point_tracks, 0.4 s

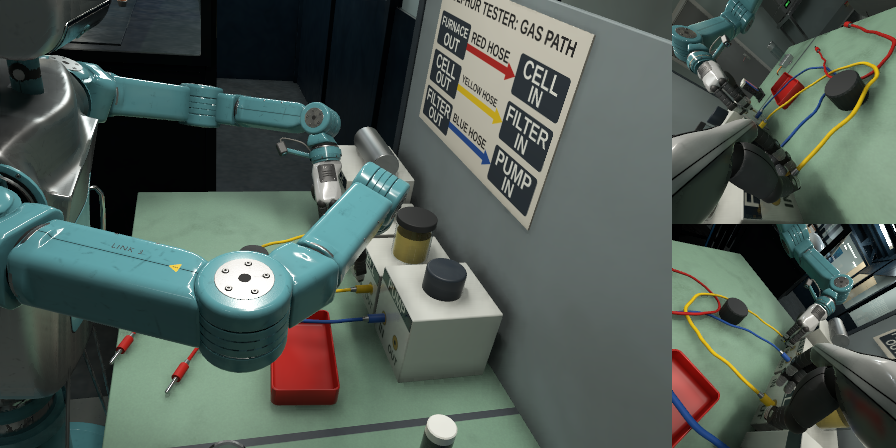R 36 70 946, 5 84 54, -14 -52 84, 30, tips 15 24 124, 21 69 125, 4 69 125. L -20 12 1145, 3 87 49, -20 -48 85, 8, tips 15 -32 124, 21 -54 126, 4 -56 126. Base. Camera 656, 11 -85 -51
0: (354.1, 203.5, 0.882)
1: (358.9, 273.5, 0.925)
2: (353.7, 256.1, 0.967)
3: (0.015, 0.024, 0.124)
4: (0.021, 0.069, 0.125)
5: (0.004, 0.069, 0.125)
10: (323.1, 175.5, 1.085)
11: (324.0, 225.6, 1.157)
12: (326.5, 232.2, 1.133)
13: (0.015, -0.032, 0.124)
14: (0.021, -0.054, 0.126)
15: (0.004, -0.056, 0.126)
base: (0.000, 0.000, 0.000)

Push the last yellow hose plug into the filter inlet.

0: (354.3, 203.6, 0.882)
1: (359.1, 273.7, 0.925)
2: (353.8, 256.1, 0.967)
3: (0.015, 0.024, 0.125)
4: (0.021, 0.070, 0.125)
5: (0.004, 0.070, 0.125)
10: (327.3, 175.6, 1.088)
11: (328.6, 226.5, 1.155)
12: (330.4, 231.3, 1.138)
13: (0.017, -0.050, 0.118)
14: (0.020, -0.041, 0.121)
15: (0.004, -0.050, 0.123)
